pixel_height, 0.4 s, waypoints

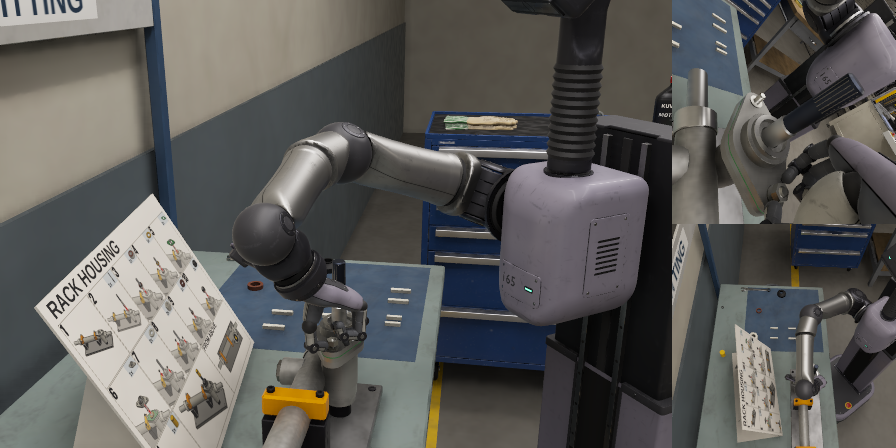R -4 436 807, 0 100 0, 87 0 49, 11, tips 14 23 90, 15 56 92, 5 37 62, -8 34 56. Base. Camera 572, 0 31 95, 100 1 0

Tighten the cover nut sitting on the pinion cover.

R335350136500500500493t500505500i500495500m500500500r500500500 B500500500
